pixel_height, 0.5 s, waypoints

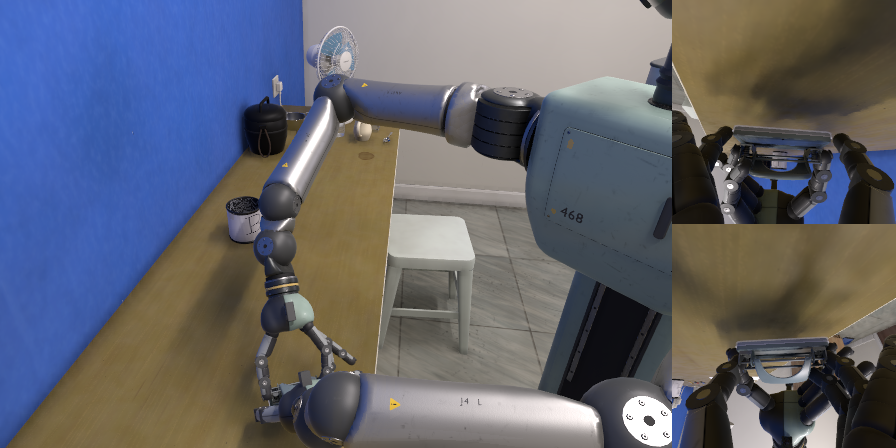R -60 653 567, 20 74 -65, 96 0 29, 89, tips 0 -55 149, 23 104 128, 0 52 148, -23 35 148. L -54 672 537, -19 72 67, -96 1 -29, 116, tips 0 67 145, 23 -103 129, 0 -67 146, -23 -103 129. Camera 724, 0 52 86, 100 -1 0

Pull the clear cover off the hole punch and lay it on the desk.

R297379072500500500485t500517500i500500500m500485500r500487498 L299399053500500500481t500491501i500499500m500513502r500499500
